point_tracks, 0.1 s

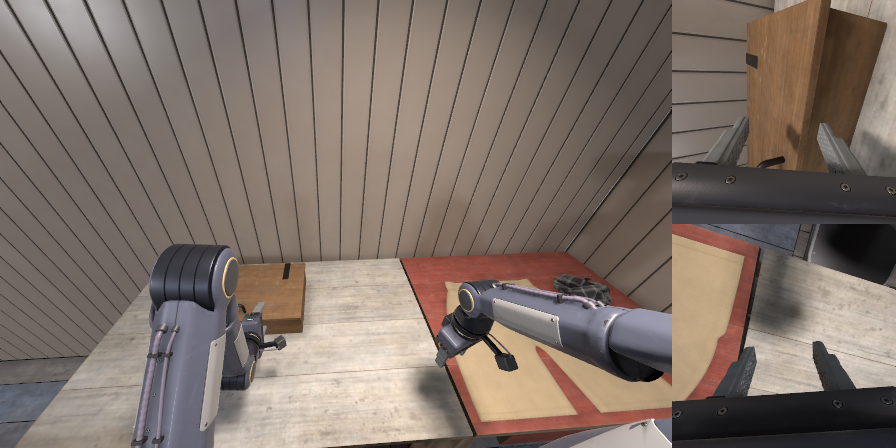R 289 330 564, 0 83 56, -91 23 -34, 59. L -239 302 725, -6 -14 99, 3 99 14, 72. Base. Camera 796, 0 -83 -56
0: (465.4, 327.2, 0.497)
1: (461.0, 347.6, 0.577)
2: (437.8, 361.0, 0.551)
10: (249.3, 340.7, 0.607)
11: (262.2, 329.4, 0.732)
12: (260.0, 302.9, 0.719)
base: (0.000, 0.000, 0.000)

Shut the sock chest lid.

0: (465.4, 327.2, 0.496)
1: (461.0, 347.6, 0.577)
2: (437.8, 361.1, 0.550)
10: (246.4, 345.2, 0.587)
11: (260.0, 333.6, 0.712)
12: (258.3, 306.1, 0.700)
